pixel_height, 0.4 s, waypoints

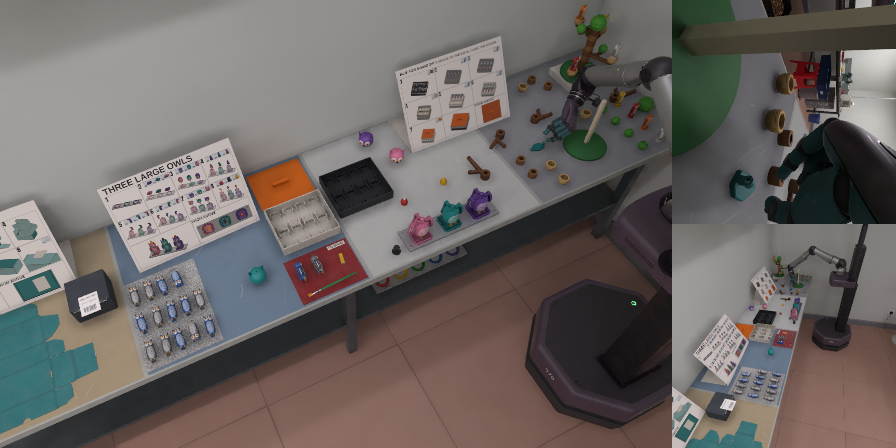R 684 1469 1416, -71 71 -5, 6 0 -100, 9, tips 15 30 124, 15 64 125, 6 44 74, -10 41 66, -21 39 59. Base. Camera 1526, -4 81 58, 100 5 0

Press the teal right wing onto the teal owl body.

R544142017500498500500t500501500i500500500m500500499r500500500l500500499
